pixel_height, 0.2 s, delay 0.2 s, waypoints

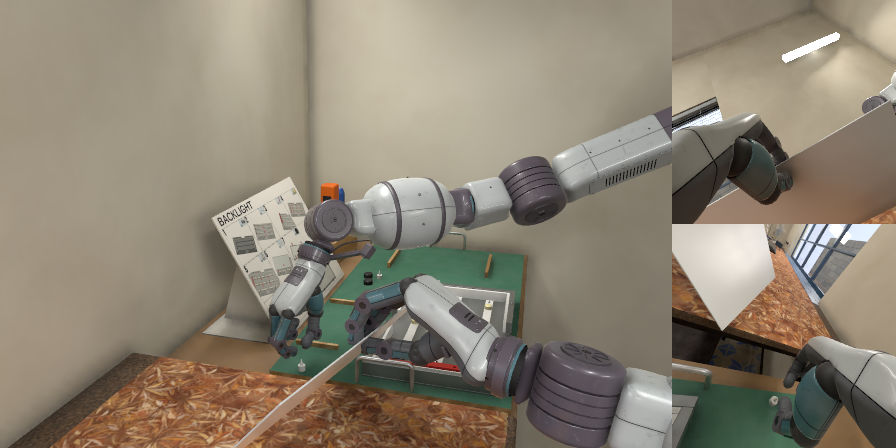R -76 550 1039, 0 100 0, -65 0 -76, 7, tips 24 39 133, 26 77 135, 9 55 92. L 38 348 698, -73 50 47, 42 87 -27, 0, tips 21 -46 152, 30 -62 153, 5 -63 153. Base. Camera 599, 0 28 96, 100 1 0

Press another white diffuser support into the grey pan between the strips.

R298357036500500500501t500500500i500499500m500500500 L368334252500501500500t503476491i499521489m501509495 B500500500
